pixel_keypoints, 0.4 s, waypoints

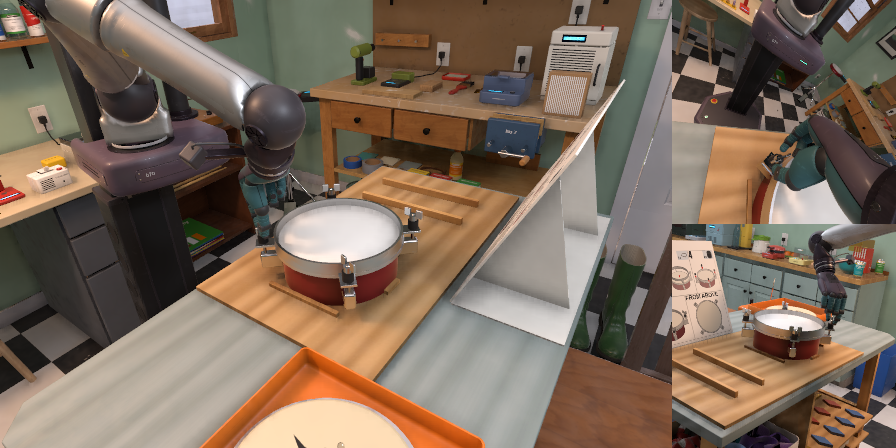R -124 3 721, 5 86 50, -40 -44 80, 11, tips 15 29 124, 15 66 125, 7 44 74, -10 40 66, -21 39 60. Base. Camera 469, -5 -86 -50

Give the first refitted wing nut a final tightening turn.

R414401502424508506425498498t501504499i501494499m499500499r500500500l501500499 B500500500
